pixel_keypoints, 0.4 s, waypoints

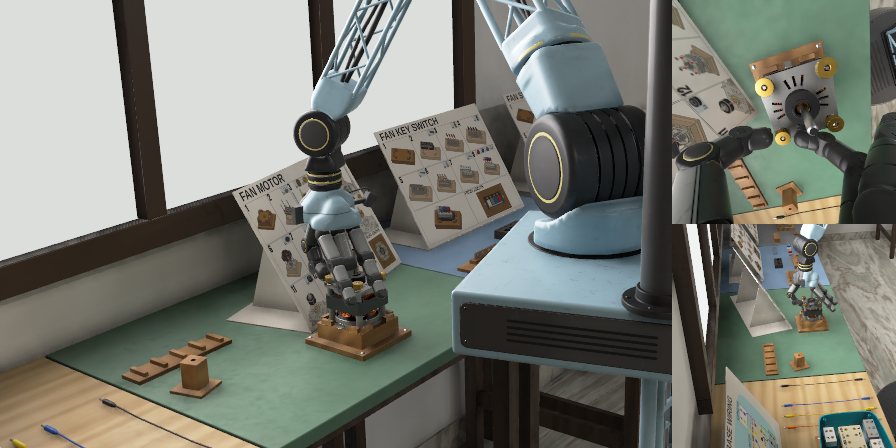R -10 103 1782, 5 96 29, 49 23 -84, 24, tips 0 -25 158, 30 123 158, 0 22 160, -30 124 157. Base. Camera 1524, -6 -96 -29

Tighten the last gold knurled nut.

R490489500491582495497586505t500506500i500503498m500494500r500500500 B500500500
